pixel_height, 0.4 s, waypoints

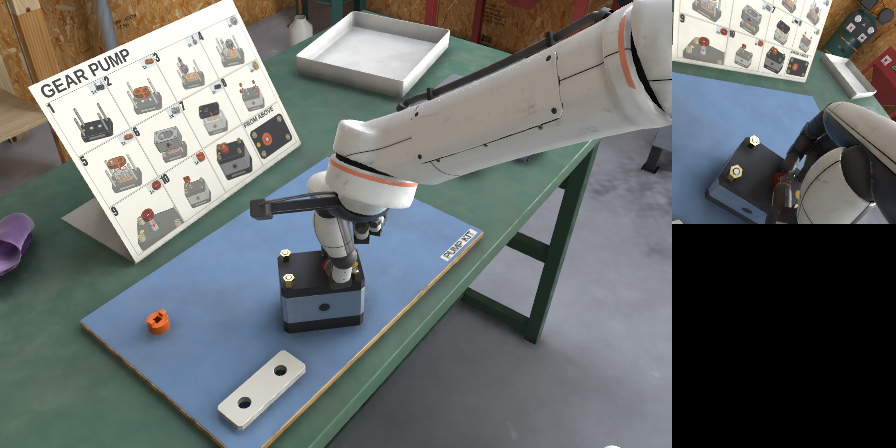R -6 610 636, 0 100 -1, -15 1 99, 4, tips 24 49 153, 25 86 157, 9 62 105, -14 57 94, -30 55 84. Base. Camera 708, 0 64 77, 100 0 0

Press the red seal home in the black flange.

R333266097500500500496t500502500i500497499m500500497r500500497l500500496 B500500500
